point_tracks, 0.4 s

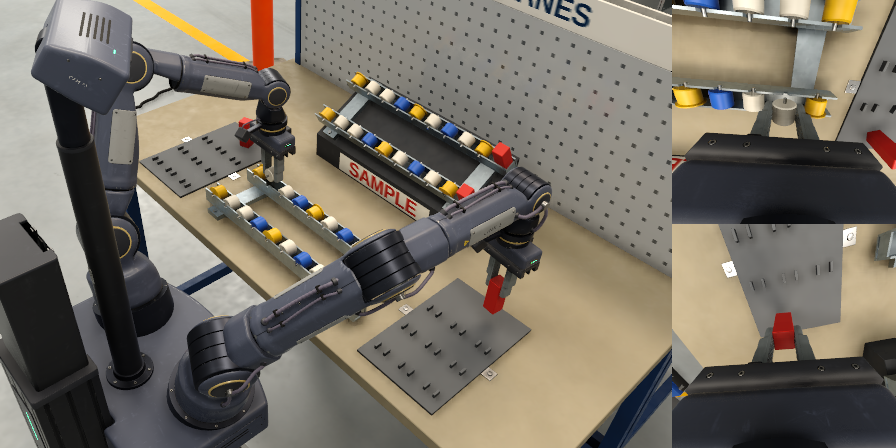R 310 116 1301, -4 76 64, -57 -55 61, 27. L -148 -121 1608, -4 76 64, -68 -50 54, 31. Base. Camera 1025, 4 -76 -65
0: (510.9, 236.8, 1.224)
1: (506.6, 291.5, 1.287)
2: (488.9, 276.7, 1.316)
10: (271.1, 128.3, 1.531)
11: (265.2, 166.8, 1.622)
12: (278.9, 176.8, 1.594)
base: (0.000, 0.000, 0.000)

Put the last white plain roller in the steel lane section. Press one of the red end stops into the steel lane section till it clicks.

0: (510.9, 236.9, 1.224)
1: (501.4, 287.3, 1.295)
2: (493.9, 281.0, 1.307)
10: (270.6, 127.9, 1.531)
11: (268.9, 169.4, 1.614)
12: (274.3, 173.3, 1.603)
